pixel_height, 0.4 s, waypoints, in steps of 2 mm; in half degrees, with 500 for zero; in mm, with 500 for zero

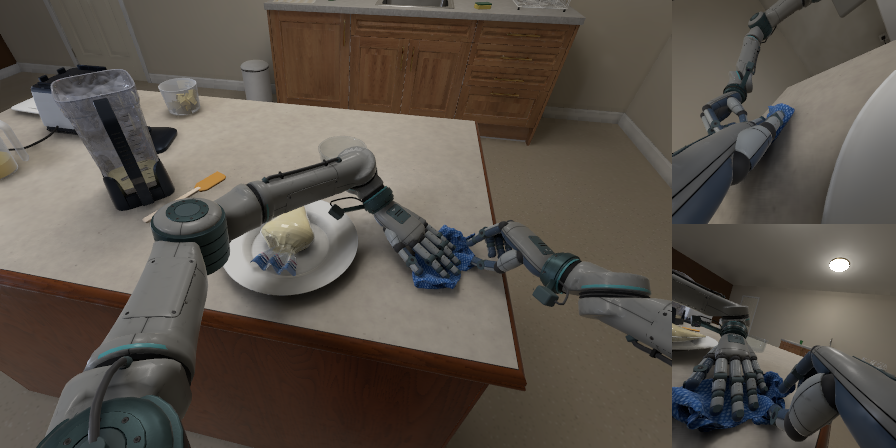R 261 480 448, -52 75 42, -8 -53 85, 4, tips 15 31 122, 16 64 122, 6 37 87, -8 31 79, -18 32 70. L 145 546 468, 19 97 -16, -73 25 63, 26, tips 56 -104 74, 27 -140 93, 4 -150 97, -17 -140 93, -39 -121 81. Camera 1419, 0 68 74, 100 0 0

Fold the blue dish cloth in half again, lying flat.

R476249470500500500501t500499500i500500500m500500500r500500499l500500500 L405265436501500501499i500501501m500500500r500500501l500500501
